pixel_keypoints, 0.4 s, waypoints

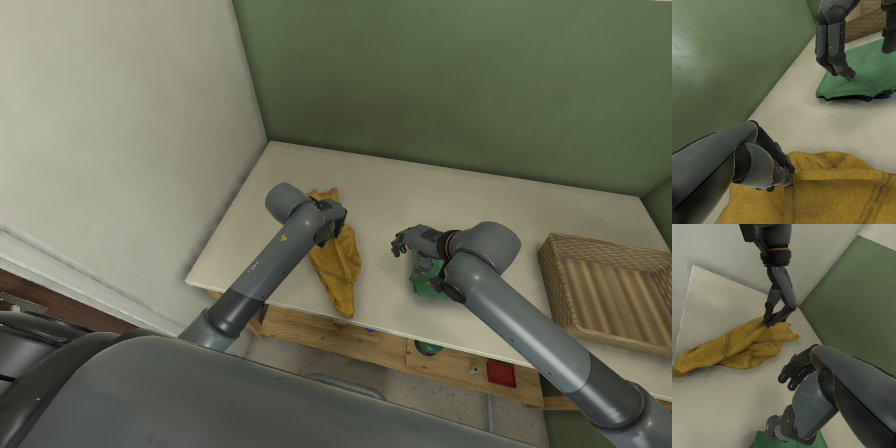R 173 88 618, 0 58 81, -52 -69 50, 46, tips 17 16 123, 26 78 124, 6 78 124, -15 78 121. L -9 25 701, 0 59 81, -69 59 -42, 0, tips 16 -42 125, 24 -53 126, 6 -51 126, -13 -48 121. Base. Head 14 54. Camera 1475, 0 -58 -81

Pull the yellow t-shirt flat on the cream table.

R585512500582571497561536503t500499500i500499500r500500500 L459475444463523451467515454t506467485i498520491m500511494r500500500 B500500500 E500500
